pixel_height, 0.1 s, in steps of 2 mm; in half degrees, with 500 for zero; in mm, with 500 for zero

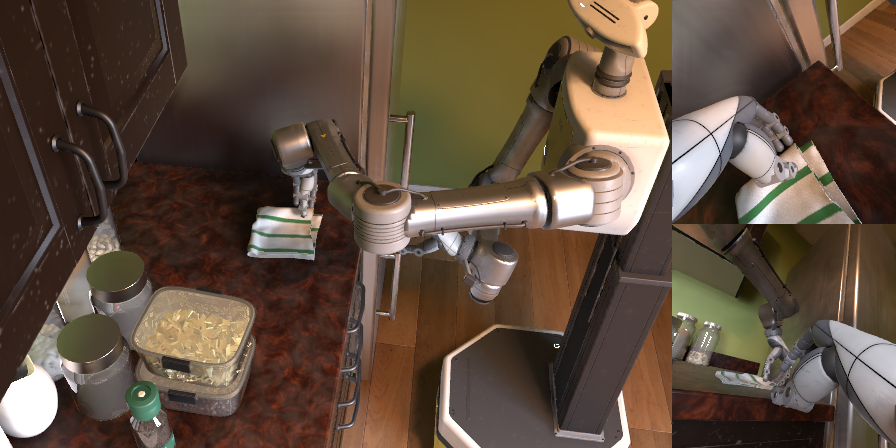R 135 1137 1164, -89 43 16, -33 -85 42, 15, tips 15 29 134, 16 73 136, 7 47 80, -11 43 71. L -62 1160 1288, -3 97 -24, -14 -24 -96, 25, tips 15 -30 134, 25 -71 135, 7 -71 135, -11 -72 131. Camera 2099, 1 69 73, 100 -1 0

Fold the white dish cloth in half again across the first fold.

R392237481500500500501t500500500i500500500m500500500r500500500 L305207468500500500501t500500500i500500500m500500500r500500500
